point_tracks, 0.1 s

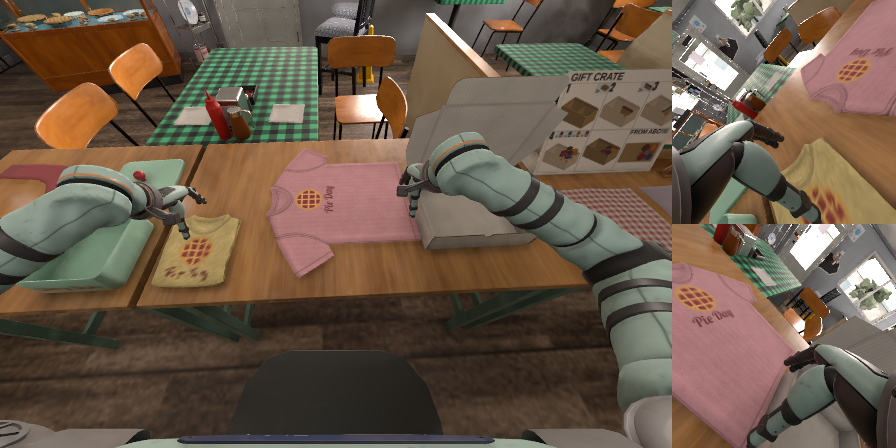R 170 -65 529, 0 57 82, -3 -82 57, 81, tips 13 -10 103, 18 89 104, 3 90 105. L -329 -16 519, 0 57 82, 0 82 -57, 81, tips 13 10 103, 18 -89 104, 3 -90 105. Base. Head 0 47. Camera 544, 0 -57 -82
0: (423.5, 153.6, 0.430)
1: (411.7, 212.5, 0.500)
2: (402.7, 180.3, 0.557)
3: (0.013, -0.010, 0.103)
4: (0.018, 0.089, 0.104)
5: (0.003, 0.090, 0.105)
10: (160.0, 177.8, 0.421)
11: (184.9, 234.4, 0.491)
12: (200.6, 199.5, 0.548)
13: (0.013, 0.010, 0.103)
14: (0.018, -0.089, 0.104)
15: (0.003, -0.090, 0.105)
base: (0.000, 0.000, 0.000)
head: (0.000, 0.821)

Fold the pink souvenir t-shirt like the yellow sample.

0: (423.9, 153.8, 0.432)
1: (412.1, 212.4, 0.502)
2: (403.1, 180.4, 0.559)
3: (0.013, -0.008, 0.104)
4: (0.018, 0.087, 0.105)
5: (0.003, 0.087, 0.105)
10: (164.0, 177.0, 0.423)
11: (188.2, 233.5, 0.492)
12: (203.6, 198.8, 0.550)
13: (0.013, 0.008, 0.104)
14: (0.018, -0.087, 0.105)
15: (0.003, -0.087, 0.105)
